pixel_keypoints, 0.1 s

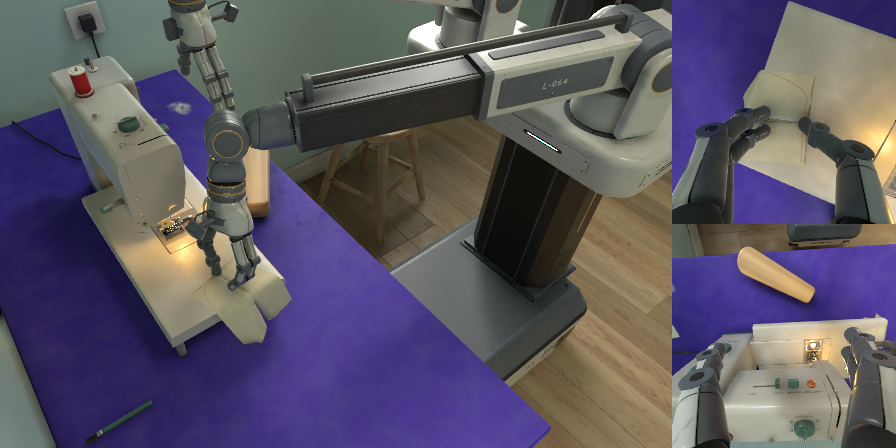R -238 -249 979, -1 69 72, 61 58 -55, 126, tips 0 -75 146, 12 74 147, -12 74 147. L -185 84 923, -9 87 48, -83 -33 46, 30, tips 0 24 146, 12 -23 147, -12 -23 147. Camera 826, 1 -69 -72

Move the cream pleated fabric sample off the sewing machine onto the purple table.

R355197500349267500387320500 L391481504380565505404583502t500501500i500500500m500500500
